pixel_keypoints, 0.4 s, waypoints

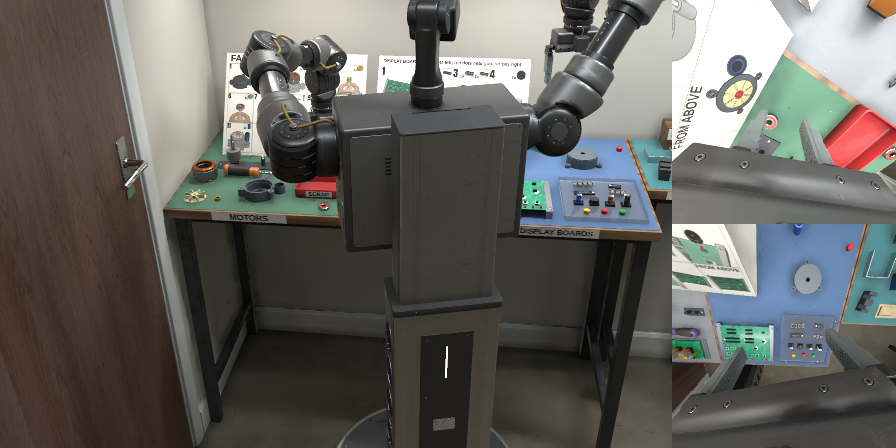R 589 -368 1887, 4 86 51, 99 -9 7, 110. L -27 -209 2119, 4 86 51, 16 50 -85, 46. Base. Camera 962, -4 -86 -51

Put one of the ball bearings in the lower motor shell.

R738209500 L478324504489388507473380500 B500500500
